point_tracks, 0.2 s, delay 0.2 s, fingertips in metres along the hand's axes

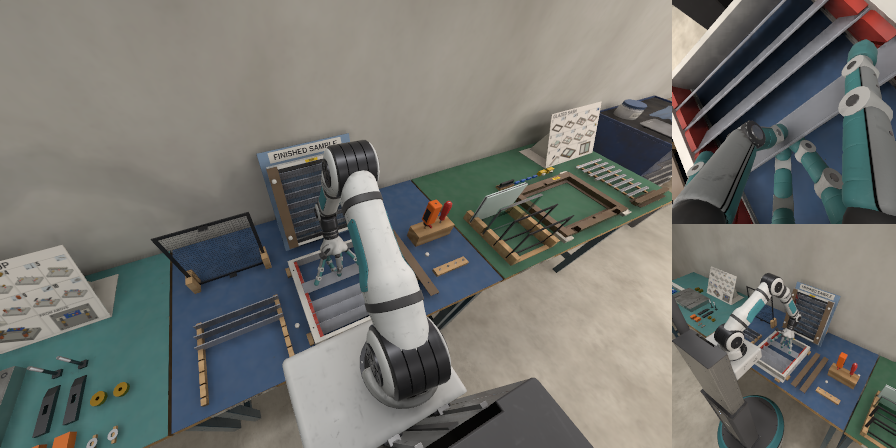R 10 189 965, 18 94 28, -27 -22 94, 0, tips 0 -7 146, 95 -31 143, 5 5 148, -6 6 147, -89 -29 145. Base. Camera 922, 0 -64 -77
0: (331.7, 243.1, 0.931)
1: (338.2, 272.5, 0.955)
2: (336.8, 270.4, 0.974)
3 thumb: (0.000, -0.007, 0.146)
4 index: (0.095, -0.031, 0.143)
5 middle: (0.005, 0.005, 0.148)
6 ring: (-0.006, 0.006, 0.147)
7 little: (-0.089, -0.029, 0.145)
base: (0.000, 0.000, 0.000)

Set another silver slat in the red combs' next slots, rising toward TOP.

0: (332.1, 244.2, 0.932)
1: (339.1, 274.3, 0.949)
2: (336.7, 270.8, 0.980)
3 thumb: (-0.001, 0.012, 0.133)
4 index: (0.100, -0.032, 0.140)
5 middle: (-0.009, -0.020, 0.126)
6 ring: (0.007, -0.009, 0.135)
